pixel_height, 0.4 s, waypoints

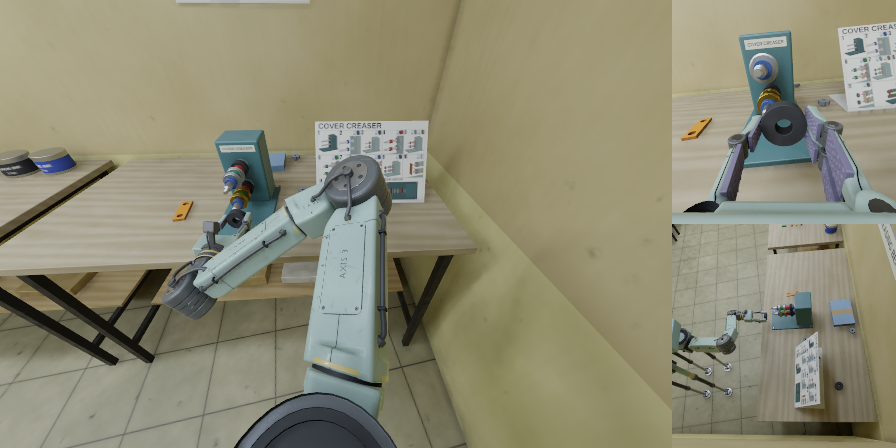R -277 394 479, -3 9 100, 100 9 2, 52. Base. Head -12 40. Camera 507, 0 64 76, 100 0 0

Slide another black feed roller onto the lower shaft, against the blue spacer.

R226224096510496491490
